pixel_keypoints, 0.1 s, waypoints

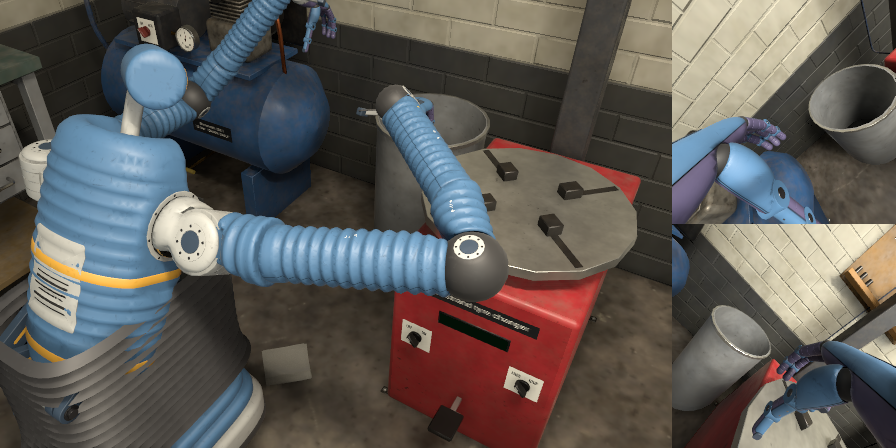R 209 -225 1518, 20 57 80, 49 -77 42, 70, tips 15 -1 142, 24 84 142, 7 83 142, -9 32 70. L -53 -547 1755, 1 78 62, -54 53 -66, 116, tips 15 27 139, 23 -111 142, 6 -111 142, -11 -112 137. Camera 1584, -1 -78 -62

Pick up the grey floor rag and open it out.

R580323490576394490592354491t500500500i500500500m500499500r500500500 L480165500469237500494215500
